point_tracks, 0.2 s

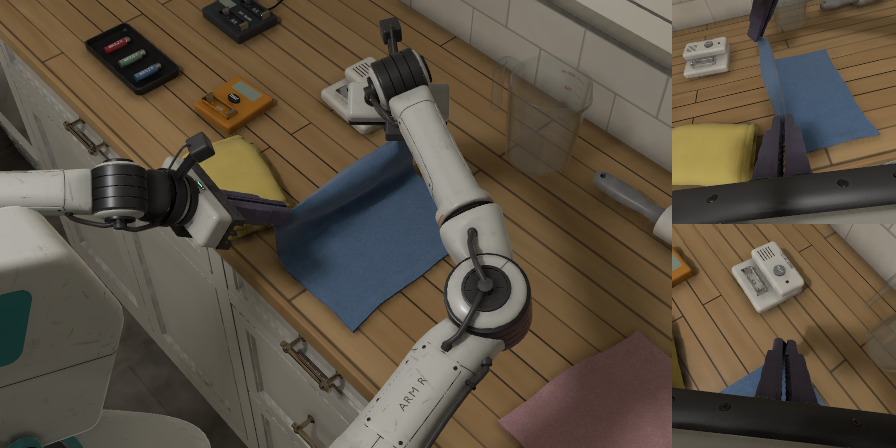R 89 -138 1359, 6 12 99, 100 2 -6, 5. L -78 -15 1260, 65 9 75, 56 61 -56, 4. Camera 1033, -3 -66 -75
0: (397.1, 107.6, 1.240)
1: (387.6, 127.7, 1.360)
2: (405.0, 128.0, 1.358)
10: (209.8, 202.8, 1.170)
11: (281.7, 217.2, 1.253)
12: (272.4, 206.6, 1.266)

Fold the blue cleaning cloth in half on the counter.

0: (415.1, 120.2, 1.221)
1: (403.4, 139.5, 1.341)
2: (422.0, 139.8, 1.339)
10: (223.6, 217.4, 1.150)
11: (294.9, 230.4, 1.234)
12: (286.8, 221.2, 1.245)
